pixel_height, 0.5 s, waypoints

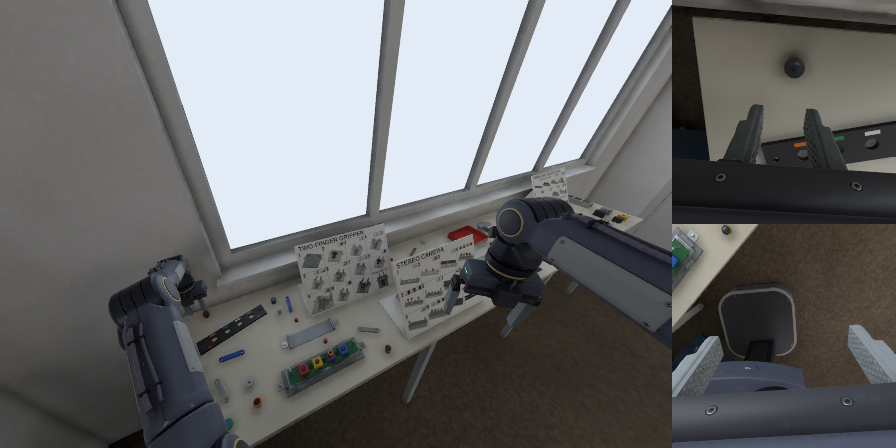R 293 402 280, 0 100 0, 97 0 -24, 110. L -529 745 533, 0 100 0, 90 0 43, 35. Base. Camera 831, 0 55 83, 100 0 0

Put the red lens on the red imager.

R479312429500500500500 L205312020514500507500 B500500500
